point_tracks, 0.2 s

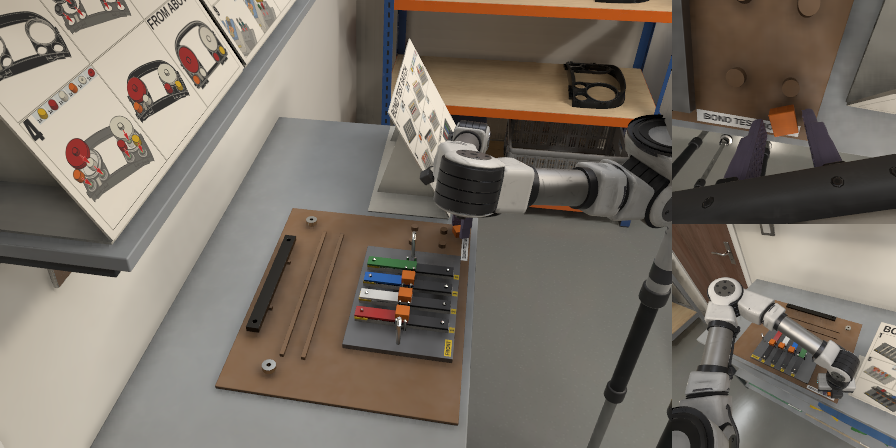R 277 6 1454, 2 80 60, -21 -58 78, 38. Base. Camera 915, -2 -80 -60
0: (465.3, 180.5, 1.382)
1: (464.6, 233.7, 1.431)
2: (455.1, 218.3, 1.477)
base: (0.000, 0.000, 0.000)

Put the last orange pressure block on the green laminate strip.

0: (465.3, 180.7, 1.382)
1: (462.7, 230.8, 1.440)
2: (457.0, 221.5, 1.468)
